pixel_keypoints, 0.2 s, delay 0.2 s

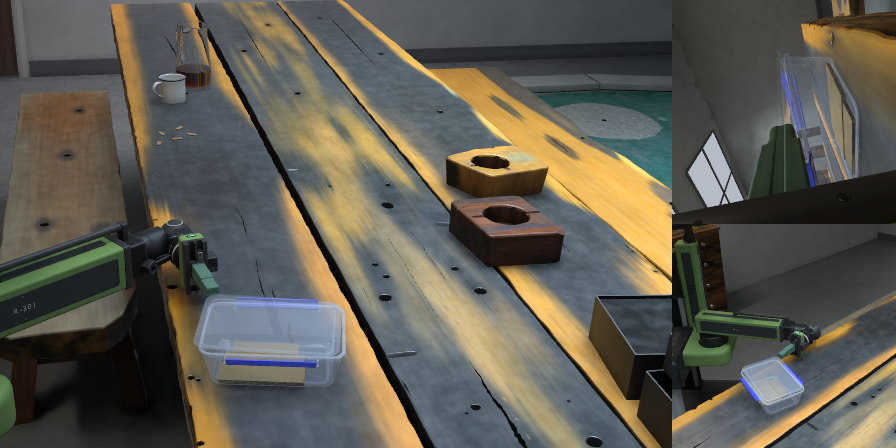R -235 124 1784, 40 37 -83, -2 92 40, 0. Camera 969, 4 -90 -43

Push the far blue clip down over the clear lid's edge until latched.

R355560495375586496376605497
